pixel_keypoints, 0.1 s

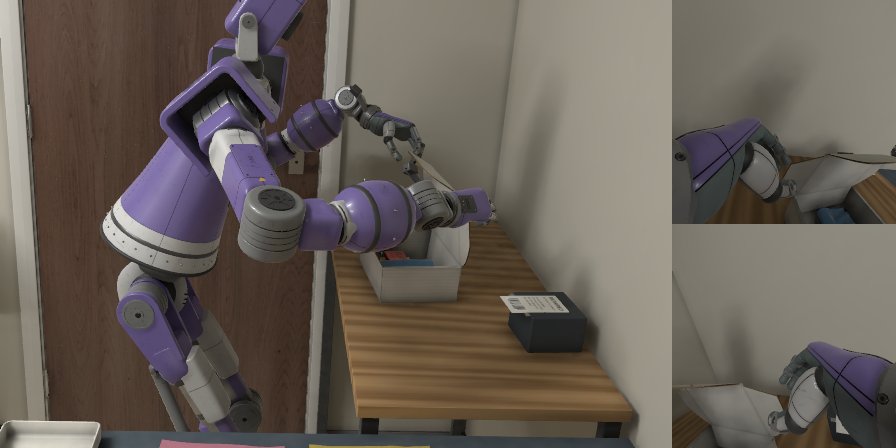R 244 -21 1650, -1 25 97, 97 -24 8, 42, tips 15 18 124, 21 75 125, 4 75 125, -12 75 121. L 169 -165 2042, 14 83 -53, -99 9 -12, 21, tips 15 -29 124, 21 -65 125, 3 -66 125, -13 -66 121. Base. Camera 748, 6 -94 -33

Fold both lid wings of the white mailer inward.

R634456500t500500500i500500500m500500500r500500500 L569338503568394502587392502t500500500m500500500r500500500 B500500500
